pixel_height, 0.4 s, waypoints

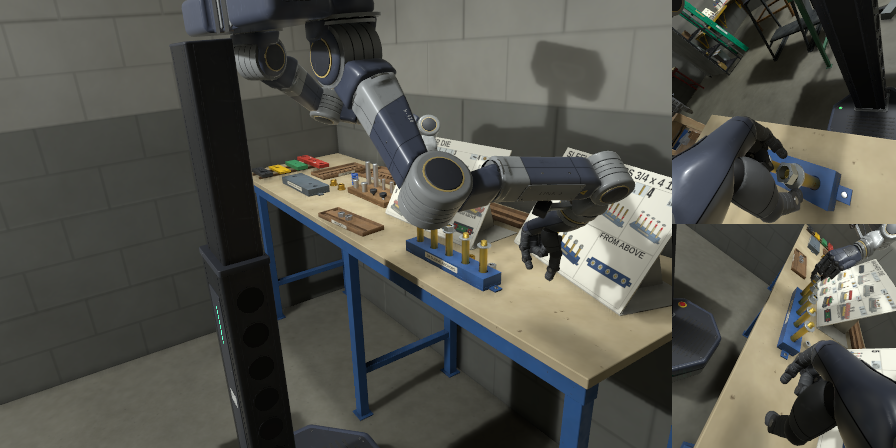R 365 452 857, 0 100 0, -36 0 93, 23, tips 16 20 124, 15 73 125, 7 43 74, -10 41 66, -21 39 60. L 197 468 1289, 0 100 1, 27 -1 96, 25, tips 15 -19 124, 15 -75 125, 7 -44 74, -10 -41 66, -21 -39 59. Base. Camera 595, -3 35 93, 100 8 0

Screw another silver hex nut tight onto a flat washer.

R538267143500500500499t500500500i500500500m500500500r500500500l500500500 L418210126500410499500t500500500i500501500m500500500r500501500l500500500 B500500500
